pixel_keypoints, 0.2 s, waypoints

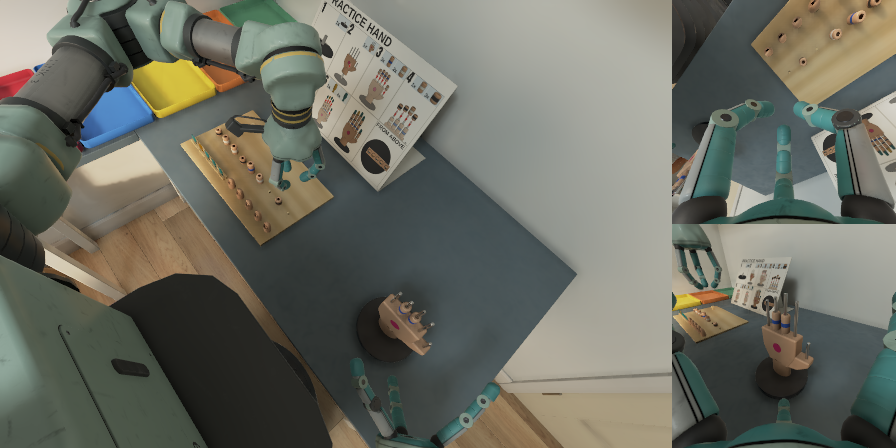R 118 223 496, 16 -87 48, 79 40 46, 142, tips 0 -109 127, 96 55 129, -96 55 129. L -83 -94 613, -12 46 88, -50 -79 35, 27, tips 0 21 146, 18 -11 146, -18 -11 147. Base. Camera 690, 11 -46 -88

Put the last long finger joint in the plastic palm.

R571852500536698500608728500t500500500i500500500m500500500 L435334553433388545444416543t500500500i500500500m500500500 B500500500
